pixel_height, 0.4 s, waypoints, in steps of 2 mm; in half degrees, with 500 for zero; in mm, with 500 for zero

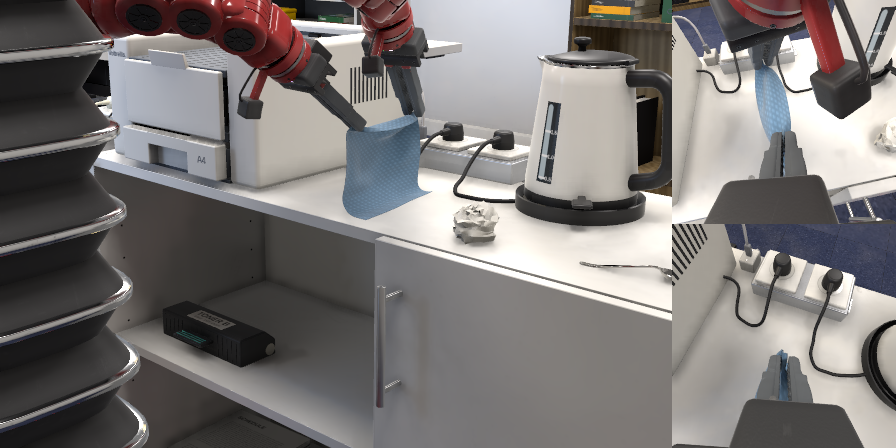R 113 246 1381, 27 82 51, 88 0 -47, 7. L 24 246 1274, 59 64 49, 64 0 -77, 2. Camera 1180, 0 29 96, 100 0 0

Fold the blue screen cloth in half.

R400138442500500500499 L342153443500500500499
